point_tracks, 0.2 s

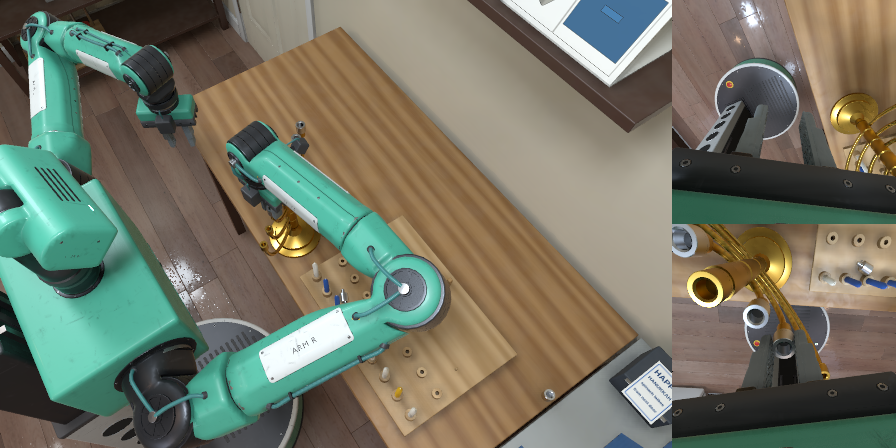R -134 -32 1023, 3 47 88, 73 59 -35, 22. L -346 -188 1098, 3 48 88, 100 -5 -1, 34. Base. Camera 1146, -3 -48 -88
0: (261.2, 175.4, 0.917)
1: (264.0, 201.8, 1.030)
2: (277.6, 213.3, 1.015)
10: (162.8, 102.2, 0.992)
11: (192.9, 138.8, 1.097)
12: (169.1, 139.9, 1.098)
base: (0.000, 0.000, 0.000)

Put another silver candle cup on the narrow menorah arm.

0: (261.3, 176.0, 0.918)
1: (265.6, 203.4, 1.030)
2: (276.3, 212.4, 1.018)
10: (162.6, 102.3, 0.992)
11: (192.6, 138.8, 1.098)
12: (168.9, 140.0, 1.098)
